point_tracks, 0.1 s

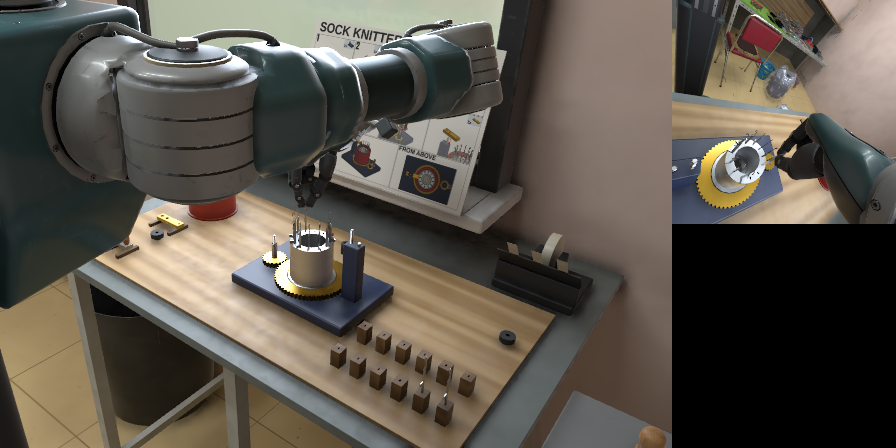R -51 -42 1035, -15 87 47, -96 -1 -29, 0, tips 15 41 125, 16 55 126, 7 45 63, -10 43 56, -22 41 51. Base. Camera 636, 4 -88 -48
0: (314.6, 133.2, 0.979)
1: (311.0, 198.8, 1.038)
2: (299.7, 198.6, 1.032)
3: (0.015, 0.041, 0.125)
4: (0.016, 0.055, 0.126)
5: (0.007, 0.045, 0.063)
6: (-0.010, 0.043, 0.056)
7: (-0.022, 0.041, 0.051)
base: (0.000, 0.000, 0.000)

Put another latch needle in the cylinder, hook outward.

0: (315.1, 131.7, 0.978)
1: (311.4, 197.5, 1.037)
2: (300.1, 197.3, 1.031)
3: (0.015, 0.040, 0.124)
4: (0.016, 0.057, 0.126)
5: (0.007, 0.045, 0.064)
7: (-0.021, 0.041, 0.051)
